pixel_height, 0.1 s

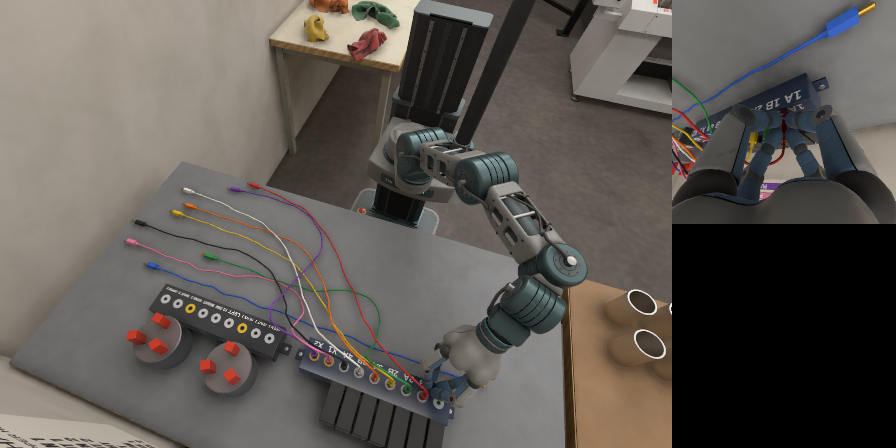R 215 726 104, -42 84 -33, -2 -37 -93, 13, tips 0 -17 157, 16 0 157, 0 15 156, -15 0 157. Base. Camera 806, 2 83 56, 100 -2 0

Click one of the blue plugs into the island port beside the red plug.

R436382081500500500507t500497500i504500501m500504501r496500501 B500500500
